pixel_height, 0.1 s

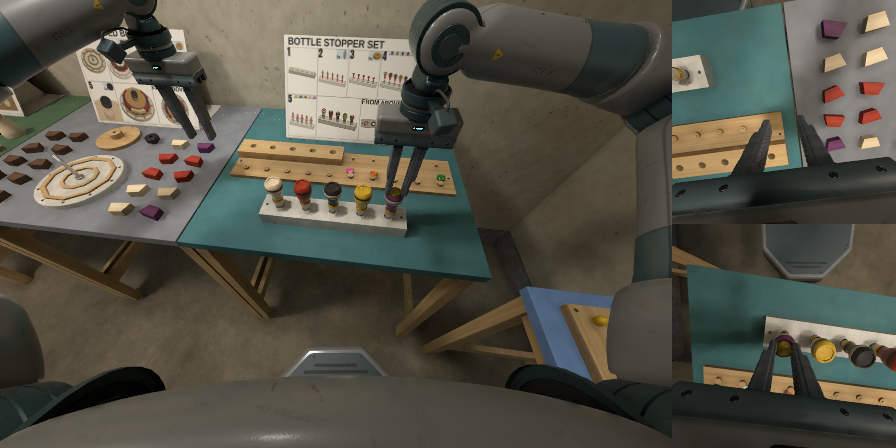R 132 343 350, 0 100 0, -99 0 13, 23. L -342 320 522, 0 100 0, -99 0 13, 42. Base. Camera 471, 0 80 59, 100 0 0

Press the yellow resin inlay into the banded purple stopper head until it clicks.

R396186132500500500477 L200132152 B500500500
